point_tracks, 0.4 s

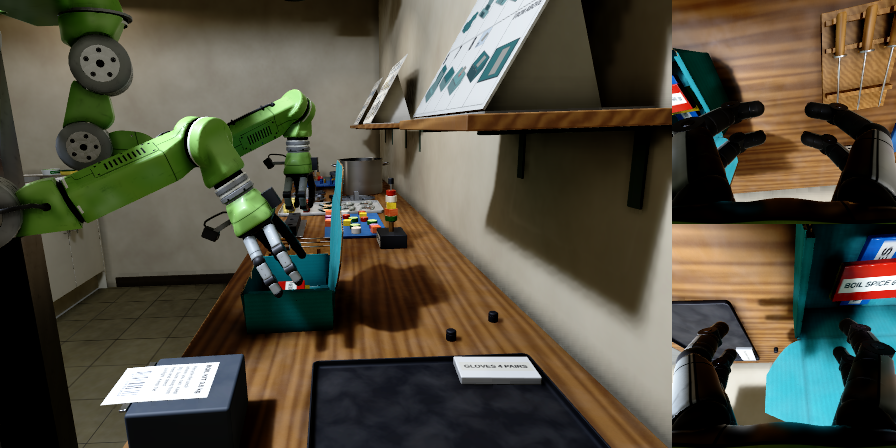R -80 77 761, 53 83 20, -3 -22 98, 123, tips 18 -70 146, 18 70 146, -18 70 147, -18 -69 147. L -89 -36 1147, 3 98 21, 15 -22 96, 39, tips 19 28 130, 18 -28 131, -18 -28 131, -18 27 131. Base. Camera 361, -3 -98 -21
0: (248.7, 209.9, 0.737)
1: (285.2, 282.9, 0.691)
2: (291.2, 256.0, 0.831)
3: (0.018, -0.070, 0.146)
4: (0.018, 0.070, 0.146)
5: (-0.018, 0.070, 0.147)
6: (-0.018, -0.069, 0.147)
10: (297.9, 162.3, 1.121)
11: (302.8, 207.1, 1.176)
12: (297.6, 211.4, 1.118)
13: (0.019, 0.028, 0.130)
14: (0.018, -0.028, 0.131)
15: (-0.018, -0.028, 0.131)
16: (-0.018, 0.027, 0.131)
base: (0.000, 0.000, 0.000)

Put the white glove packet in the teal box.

0: (257.3, 226.3, 0.629)
1: (299.3, 314.0, 0.582)
2: (306.4, 278.6, 0.718)
3: (0.018, -0.066, 0.146)
4: (0.018, 0.067, 0.146)
5: (-0.018, 0.067, 0.147)
6: (-0.018, -0.066, 0.147)
10: (298.0, 162.3, 1.121)
11: (302.9, 207.1, 1.176)
12: (297.6, 211.4, 1.118)
16: (-0.018, 0.028, 0.131)
